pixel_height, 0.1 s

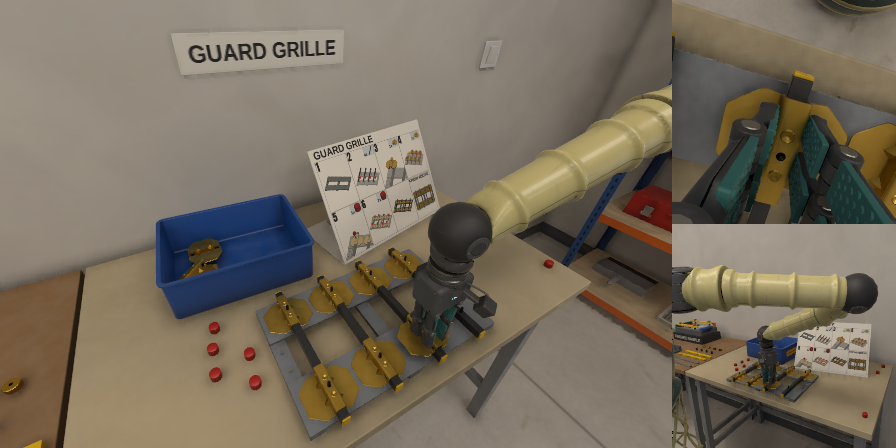R 183 497 355, 0 100 0, -87 0 -50, 20. Base. Camera 555, 1 58 81, 100 -1 0

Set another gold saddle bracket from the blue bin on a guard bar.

R427329053500500500481 B500500500
